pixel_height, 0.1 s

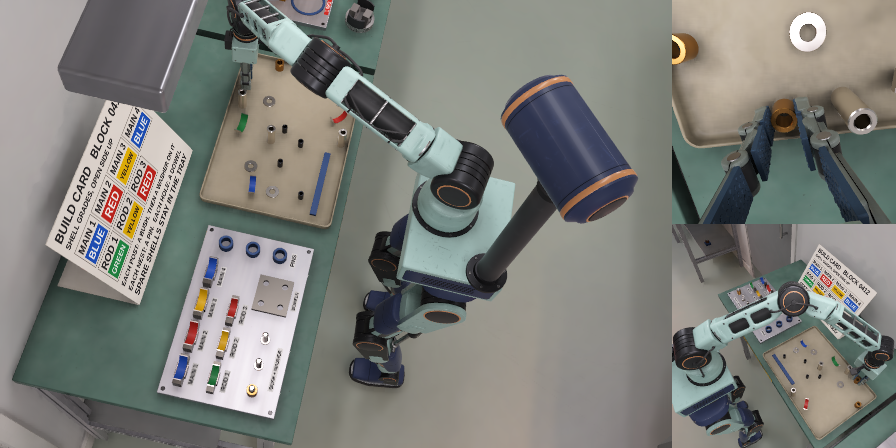R -73 1596 1149, 0 100 0, -6 0 -100, 23. Base. Camera 1641, 9 90 42, 100 -10 0

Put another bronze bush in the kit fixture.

R246072067500500500477 B500500500
